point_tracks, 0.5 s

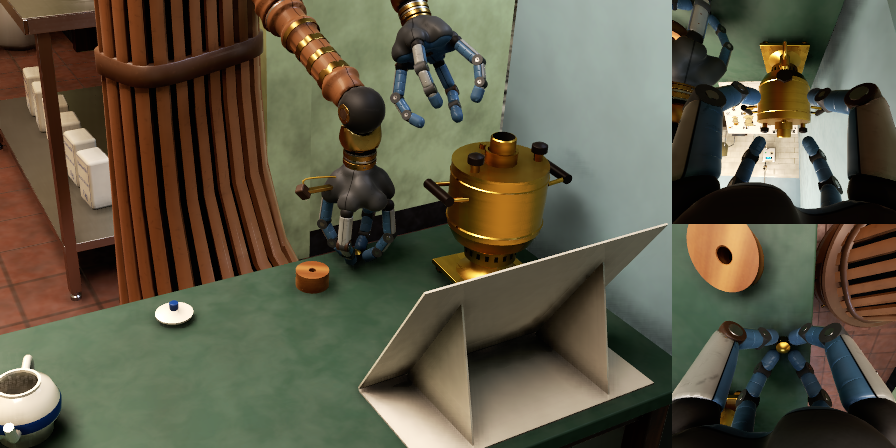R 37 50 1754, -3 88 48, 36 -44 82, 27, tips 0 -24 177, 23 0 176, 0 23 176, -23 -1 176. L 204 -217 1730, 28 93 -26, 43 12 89, 95, tips 0 57 179, 57 0 178, 0 -57 179, -57 0 179. Base. Camera 908, 3 -88 -48
0: (357.2, 192.8, 1.696)
1: (350.4, 255.9, 1.734)
2: (359.1, 244.2, 1.773)
3: (0.000, -0.024, 0.177)
4: (0.023, 0.000, 0.176)
5: (0.000, 0.023, 0.176)
6: (-0.023, -0.001, 0.176)
10: (425.7, 48.5, 1.761)
11: (455.2, 112.5, 1.781)
12: (434.9, 98.0, 1.678)
13: (0.000, 0.057, 0.179)
14: (0.057, 0.000, 0.178)
15: (0.000, -0.057, 0.179)
16: (-0.057, 0.000, 0.179)
base: (0.000, 0.000, 0.000)

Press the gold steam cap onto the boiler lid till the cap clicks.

0: (357.1, 194.5, 1.697)
1: (349.2, 259.0, 1.730)
2: (360.0, 244.5, 1.778)
3: (0.000, -0.030, 0.179)
4: (0.029, 0.000, 0.179)
5: (0.000, 0.029, 0.178)
6: (-0.029, 0.000, 0.179)
10: (425.7, 48.5, 1.761)
11: (455.2, 112.4, 1.781)
12: (434.9, 97.9, 1.678)
15: (0.000, -0.058, 0.179)
